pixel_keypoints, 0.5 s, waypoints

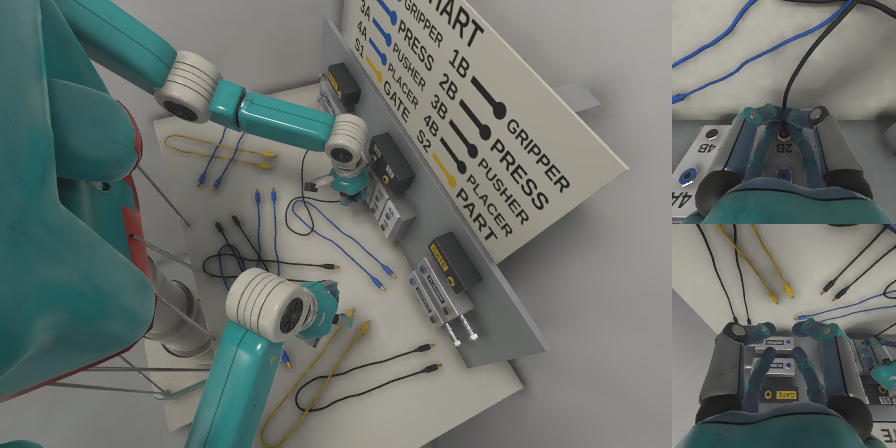R -11 154 584, 32 29 90, 31 -93 19, 30, tips 0 -22 123, 22 0 123, 0 21 123, -22 0 123. L 34 -66 818, 7 41 91, -93 -31 21, 6, tips 0 7 121, 8 0 122, 0 -13 124, -13 0 124. Base. Camera 764, 9 -47 -88

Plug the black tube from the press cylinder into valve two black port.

R464624500487655499497608501t500500499i501500500m500501500r499500500 L514414502512454501520457503t500488493i479500485m500526482r525500484 B500500500
